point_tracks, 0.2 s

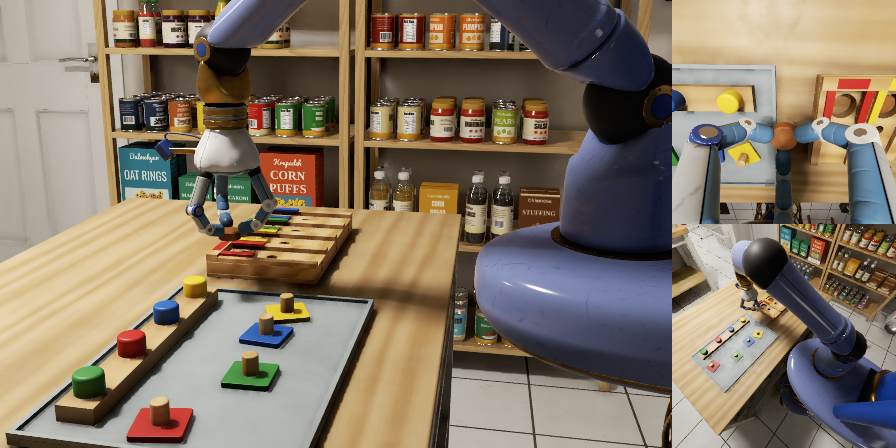R -148 12 1034, 0 96 27, 66 -21 72, 25, tips 0 -21 132, 18 10 132, -17 9 132. Base. Camera 384, 0 -96 -27
0: (225.7, 146.9, 1.002)
1: (216.9, 235.1, 1.018)
2: (241.3, 228.2, 1.051)
3: (0.000, -0.021, 0.132)
4: (0.018, 0.010, 0.132)
5: (-0.017, 0.009, 0.132)
base: (0.000, 0.000, 0.000)

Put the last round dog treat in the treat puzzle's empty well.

0: (233.6, 143.4, 1.052)
1: (229.0, 226.3, 1.074)
2: (244.3, 222.1, 1.095)
3: (0.000, -0.017, 0.130)
4: (0.013, 0.006, 0.129)
5: (-0.011, 0.007, 0.128)
